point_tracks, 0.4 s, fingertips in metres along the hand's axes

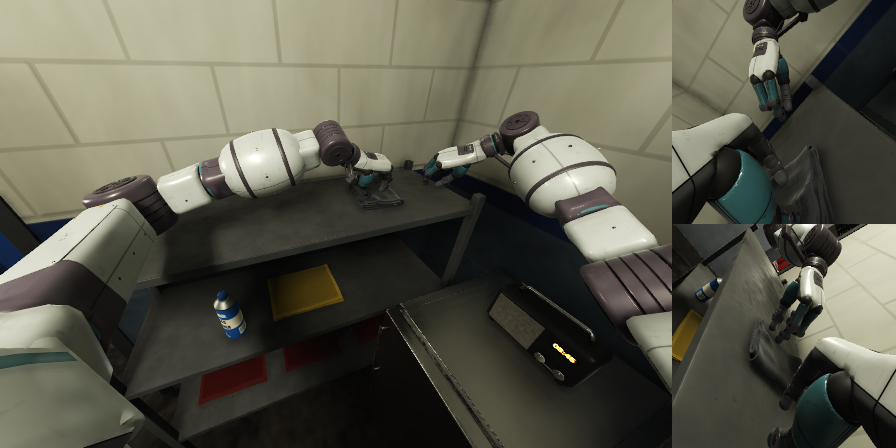R 331 -143 763, -18 43 88, -98 -18 -11, 13, tips 22 34 153, 23 81 155, 9 55 93. L 129 -110 736, 12 54 83, -89 43 -14, 16, tips 22 -32 153, 23 -84 155, 9 -54 92. Head 25 33. Camera 1563, 0 -84 -54
0: (455.2, 156.3, 0.657)
1: (436.7, 181.8, 0.765)
2: (427.7, 179.9, 0.761)
3 thumb: (0.022, 0.034, 0.153)
4 index: (0.023, 0.081, 0.155)
5 middle: (0.009, 0.055, 0.093)
10: (375.3, 161.4, 0.636)
11: (369.5, 191.6, 0.734)
12: (379.0, 187.2, 0.739)
13 thumb: (0.022, -0.032, 0.153)
14 index: (0.023, -0.084, 0.155)
15 middle: (0.009, -0.054, 0.092)
head: (0.436, 0.576)

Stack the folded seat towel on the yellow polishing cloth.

0: (455.1, 156.3, 0.657)
1: (436.6, 181.8, 0.765)
2: (427.7, 179.9, 0.761)
10: (380.1, 149.4, 0.619)
11: (370.0, 182.8, 0.713)
12: (379.8, 179.5, 0.720)
15 middle: (0.009, -0.054, 0.093)
